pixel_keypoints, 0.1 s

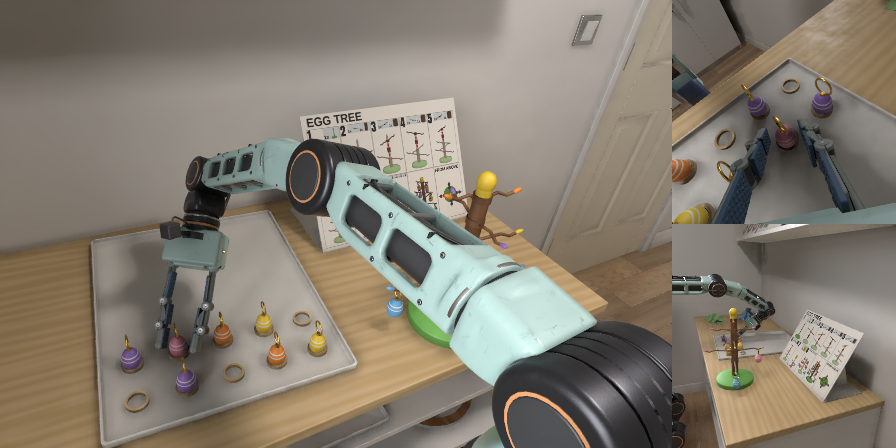R -261 190 799, -12 97 -21, -99 -12 5, 44. Base. Camera 1424, 7 -82 -57

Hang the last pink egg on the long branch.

R358561499363670500326663500 B500500500
